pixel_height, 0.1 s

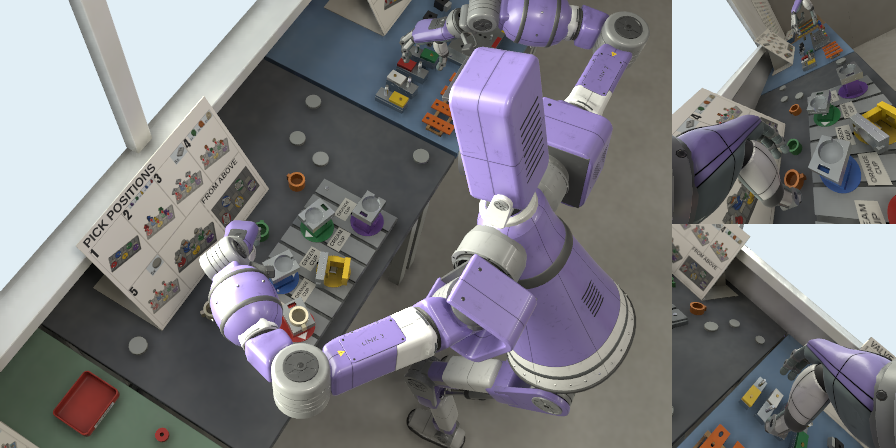R 241 1440 1180, 0 100 0, -93 0 36, 63, tips 15 8 125, 23 86 125, 6 86 126, -10 40 66. L -146 1485 692, 0 100 0, -10 0 -100, 53, tips 15 -12 125, 24 -80 125, 6 -81 125, -10 -40 66. Base. Camera 1623, 2 89 46, 100 -2 0

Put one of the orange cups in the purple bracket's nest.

R423060183500500500499t500500500i500500500m500501500r500500500 L238245112500493501500t500500500i500500500m500499500r500500500
